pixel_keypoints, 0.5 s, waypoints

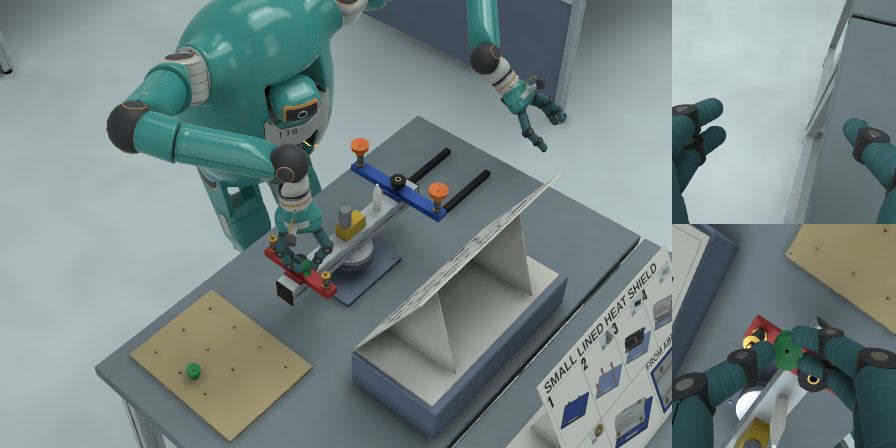R -57 76 1798, 11 78 62, -99 1 17, 13, tips 0 -15 144, 12 13 145, -12 17 146. L 504 -218 2198, 68 69 24, -46 66 -59, 90, tips 0 54 146, 12 -53 147, -12 -53 146. Base. Camera 1560, -3 -69 -73

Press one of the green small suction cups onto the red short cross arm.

R488480485495546494484544492t500515493i500491497m500488495 L679306500703383499719339501t500500500i500500500m500500501 B500500500
